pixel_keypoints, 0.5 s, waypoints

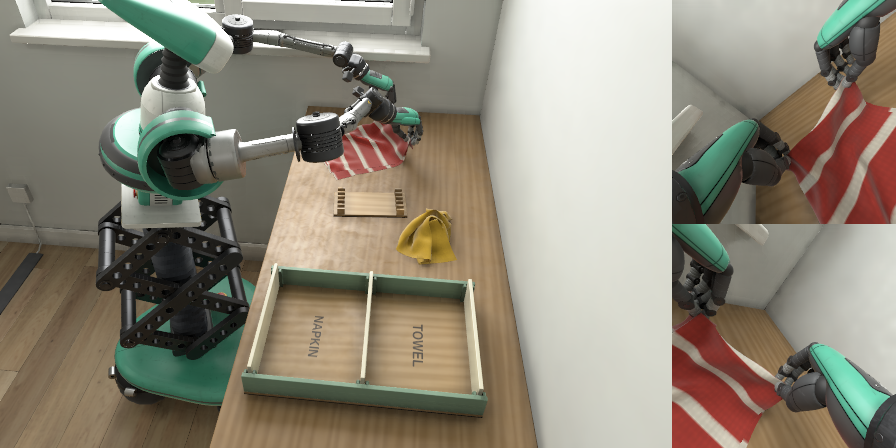R 212 -255 1648, 22 65 72, 86 -48 18, 0, tips 18 45 122, 23 59 126, 4 57 126, -12 50 122, -28 52 109. L 156 -364 1774, 17 75 63, -98 6 19, 0, tips 16 -50 120, 21 -58 126, 5 -46 121, -13 -49 121, -27 -51 110. Base. Camera 975, 0 -75 -66

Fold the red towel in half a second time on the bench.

R573333516574383516579379516t503533480i497476488m501488494r500500500l500500500 L551288514551339513557338513t505472482i498526488m500502499r500500500 B500500500
